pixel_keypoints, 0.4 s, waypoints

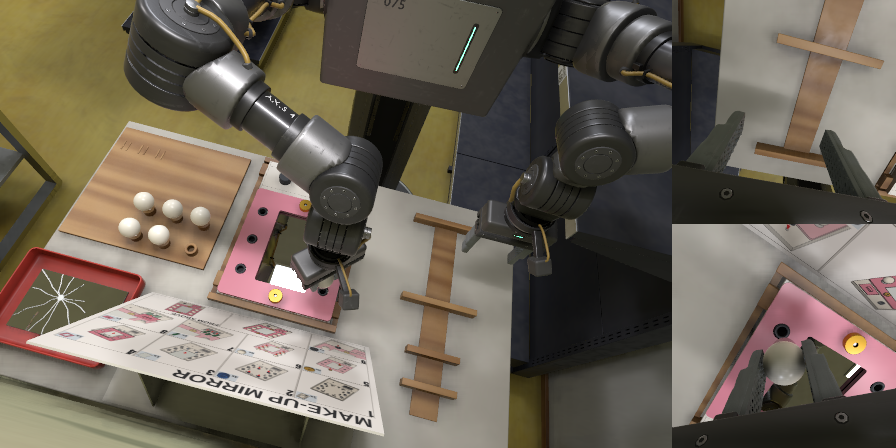R -22 97 716, -11 46 88, -85 42 -32, 35. L 279 49 730, -10 47 88, -97 -25 3, 74. Base. Camera 767, 10 -47 -88

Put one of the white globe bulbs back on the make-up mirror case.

R494549524500579518478597522 L685491499626529499676549500 B501500500
